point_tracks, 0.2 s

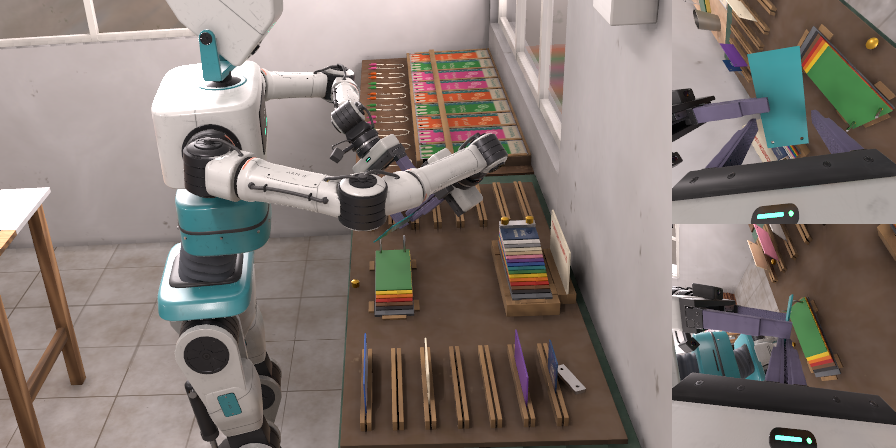R 168 -23 1844, -47 44 77, 57 81 -11, 2. L 174 -28 1893, 57 81 -12, -47 44 76, 100. Base. Camera 1039, -7 -89 -46
0: (445.4, 186.0, 1.752)
1: (410.6, 208.2, 1.845)
2: (416.6, 216.6, 1.843)
10: (382.6, 166.3, 1.907)
11: (399.5, 222.3, 1.939)
12: (429.2, 197.7, 1.847)
base: (0.000, 0.000, 0.000)

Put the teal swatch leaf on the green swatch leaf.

0: (445.4, 186.0, 1.752)
1: (410.8, 208.5, 1.845)
2: (416.3, 216.1, 1.843)
10: (382.5, 166.4, 1.907)
11: (403.2, 219.3, 1.927)
12: (425.2, 200.9, 1.859)
